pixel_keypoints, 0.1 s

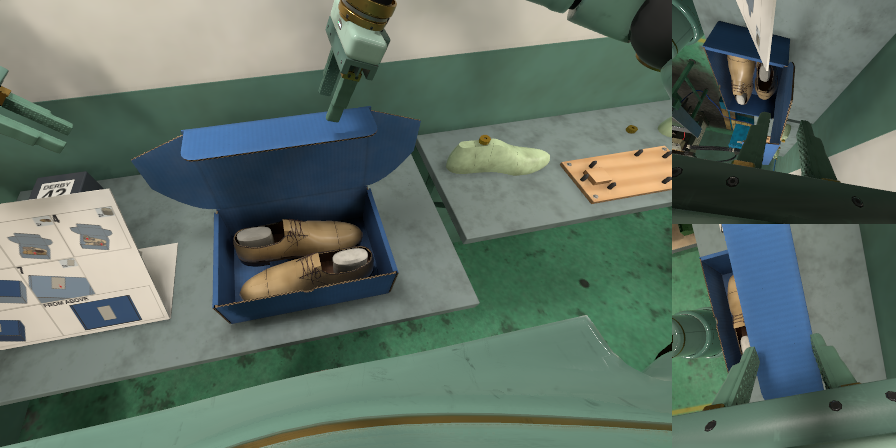R -9 -195 483, -34 56 75, -20 -83 53, 57. L -418 -134 462, 60 33 73, -19 -83 53, 30. Base. Head -12 57. Camera 674, 0 -54 -84

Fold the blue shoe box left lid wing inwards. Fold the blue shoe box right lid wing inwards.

R524193498 L122279504230345505221377505 B500500500 E499500
